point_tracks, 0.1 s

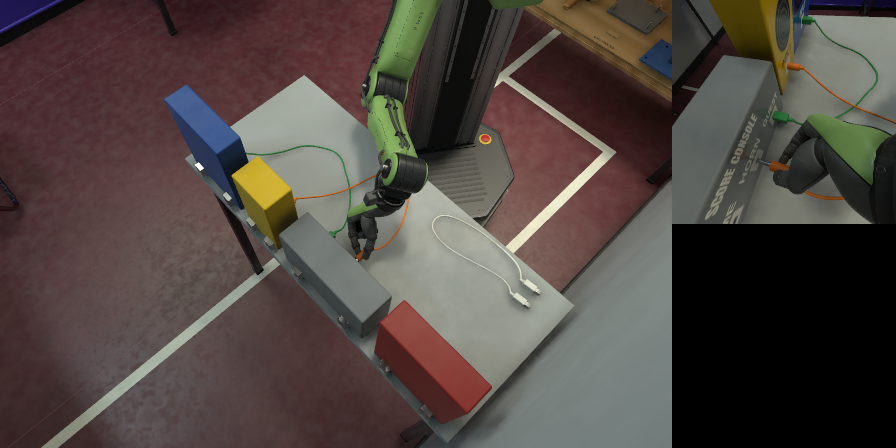R 57 60 1056, 0 94 35, -57 -29 77, 3, tips 16 34 124, 16 60 125, 6 45 64, -10 43 57. Camera 1029, -3 -44 -90
0: (362.4, 197.8, 1.014)
1: (364.6, 252.6, 1.047)
2: (358.1, 249.1, 1.065)
3: (0.016, 0.034, 0.124)
4: (0.016, 0.060, 0.125)
5: (0.006, 0.045, 0.064)
6: (-0.010, 0.043, 0.057)

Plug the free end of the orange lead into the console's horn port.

0: (360.7, 199.4, 1.013)
1: (362.6, 254.0, 1.047)
2: (356.9, 250.9, 1.063)
3: (0.016, 0.040, 0.122)
4: (0.017, 0.053, 0.123)
